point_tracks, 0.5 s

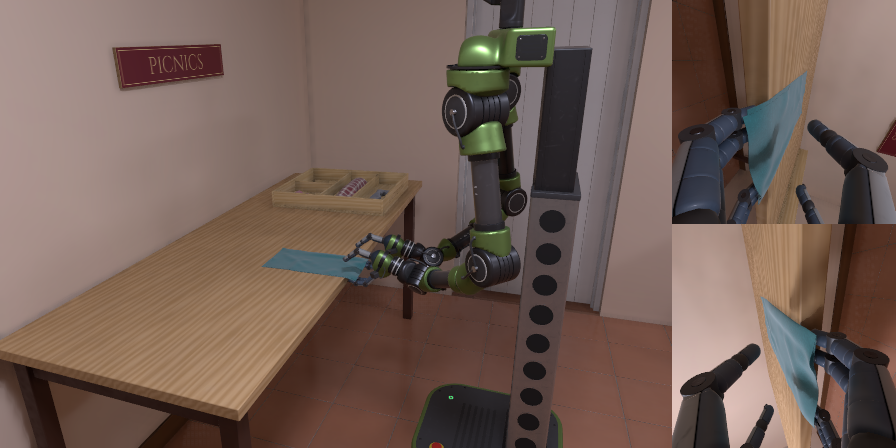R 94 104 1758, -90 22 37, 32 91 24, 52, tips 0 -35 145, 12 35 147, -12 34 146. L 48 147 1651, -86 18 48, -31 -93 -20, 52, tips 0 35 145, 12 -34 146, -12 -34 146. Base. Camera 726, -3 -94 -34
0: (394.5, 245.9, 1.713)
1: (358.7, 243.5, 1.749)
2: (365.1, 262.2, 1.766)
3: (0.000, -0.035, 0.145)
4: (0.012, 0.035, 0.147)
5: (-0.012, 0.034, 0.146)
10: (382.8, 262.4, 1.593)
11: (346.3, 257.7, 1.644)
12: (353.2, 277.8, 1.659)
13: (0.000, 0.035, 0.145)
14: (0.012, -0.034, 0.146)
15: (-0.012, -0.034, 0.146)
base: (0.000, 0.000, 0.000)

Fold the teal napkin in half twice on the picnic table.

0: (394.2, 245.4, 1.713)
1: (359.3, 245.6, 1.751)
2: (363.9, 259.1, 1.764)
3: (0.000, -0.023, 0.145)
4: (0.012, 0.023, 0.147)
5: (-0.012, 0.022, 0.146)
10: (383.0, 261.9, 1.592)
11: (347.5, 260.0, 1.645)
12: (352.4, 274.6, 1.656)
13: (0.000, 0.023, 0.145)
14: (0.012, -0.022, 0.146)
15: (-0.012, -0.023, 0.146)
